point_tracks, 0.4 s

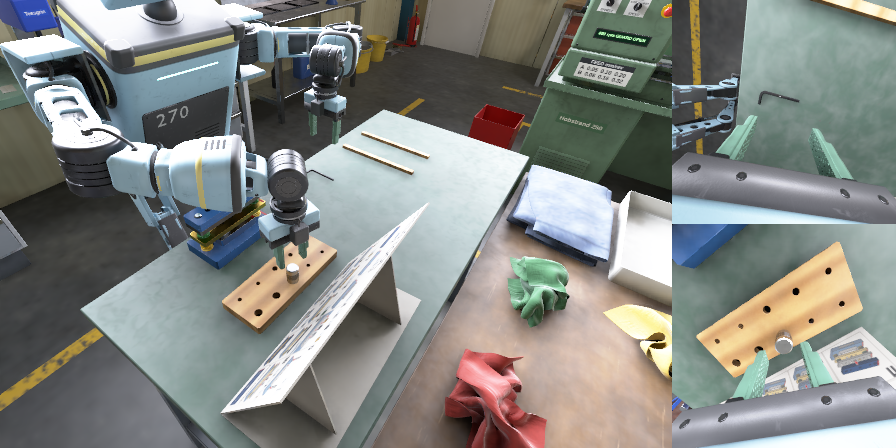R -94 71 761, -5 75 66, 80 -37 47, 44. L -35 -262 1052, -4 74 67, 81 41 -41, 70. Base. Camera 660, 4 -74 -67
0: (288.4, 213.1, 0.681)
1: (277.7, 262.4, 0.746)
2: (303.4, 250.0, 0.776)
10: (324.2, 94.1, 0.972)
11: (335.6, 139.0, 1.034)
12: (311.2, 129.4, 1.071)
base: (0.000, 0.000, 0.000)

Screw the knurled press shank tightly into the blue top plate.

0: (288.3, 223.8, 0.697)
1: (277.9, 270.9, 0.762)
2: (303.1, 258.3, 0.792)
10: (324.3, 94.1, 0.972)
11: (335.7, 139.0, 1.034)
12: (311.2, 129.5, 1.071)
